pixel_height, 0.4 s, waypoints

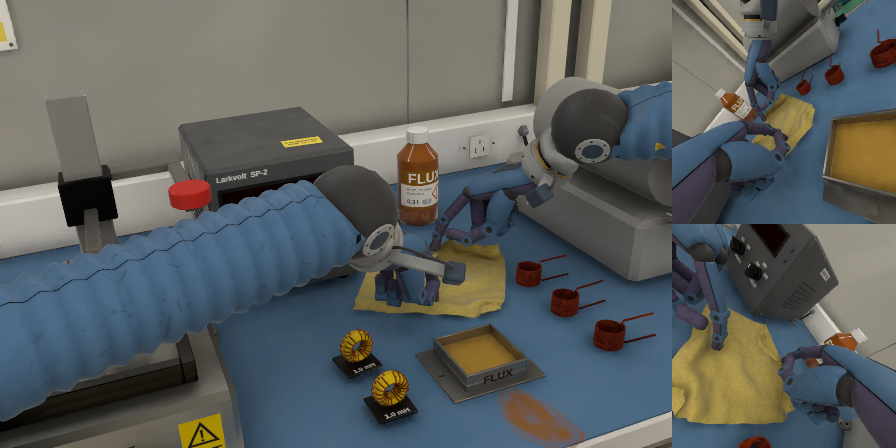R 184 447 811, -6 100 5, -72 -8 69, 0, tips 35 90 107, 30 118 142, 5 31 68, -9 28 61. L 60 457 671, 4 99 9, -37 10 -92, 0, tips 35 -90 107, 29 -115 143, 5 -30 68, -9 -29 61. Camera 463, -2 43 90, 100 5 0

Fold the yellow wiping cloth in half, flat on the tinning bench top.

R486259014499499499500t500500501i500500500m500500500r500500499 L405327004498500501500t500500500i500502501m500500500r500500500
